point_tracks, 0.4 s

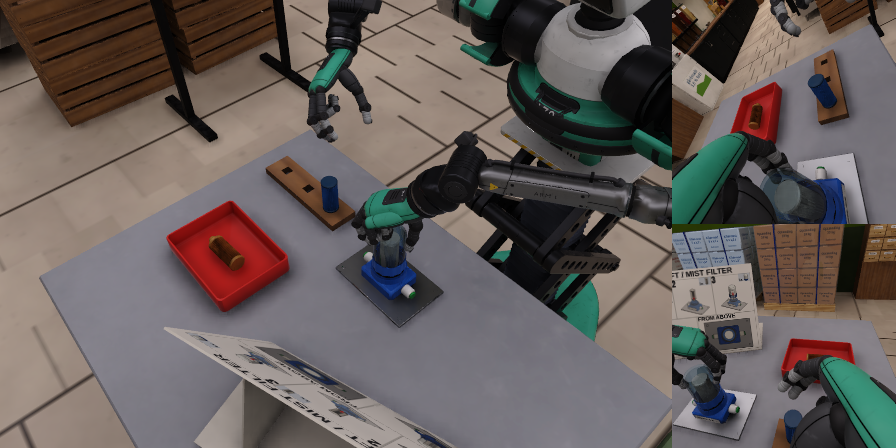R 23 -178 990, 40 89 20, -82 45 -36, 65, tips 15 7 124, 24 86 125, 6 87 125, -9 40 66, -21 39 60. L 88 25 906, 4 67 74, 91 28 -31, 48, tips 16 -13 124, 23 -76 125, 5 -75 125, -11 -43 56, -23 -42 51. Base. Camera 809, -5 -67 -74
0: (320.5, 61.9, 0.966)
1: (366.1, 115.9, 1.005)
2: (328.3, 133.9, 0.975)
3: (0.015, 0.007, 0.124)
4: (0.024, 0.086, 0.125)
5: (0.006, 0.087, 0.125)
6: (-0.009, 0.040, 0.066)
7: (-0.021, 0.039, 0.060)
10: (390.0, 186.1, 0.818)
11: (407.2, 244.1, 0.896)
12: (368.8, 232.5, 0.917)
13: (0.016, -0.013, 0.124)
14: (0.023, -0.076, 0.125)
15: (0.005, -0.075, 0.125)
16: (-0.011, -0.043, 0.056)
17: (-0.023, -0.042, 0.051)
base: (0.000, 0.000, 0.000)

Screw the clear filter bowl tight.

0: (320.6, 61.6, 0.966)
1: (366.2, 115.7, 1.005)
2: (328.3, 133.7, 0.975)
3: (0.015, 0.006, 0.124)
6: (-0.010, 0.040, 0.065)
10: (390.0, 185.9, 0.817)
11: (401.0, 245.5, 0.894)
12: (375.7, 230.1, 0.919)
13: (0.019, -0.060, 0.108)
14: (0.021, -0.053, 0.119)
15: (0.005, -0.053, 0.117)
16: (-0.011, -0.043, 0.055)
17: (-0.022, -0.042, 0.050)
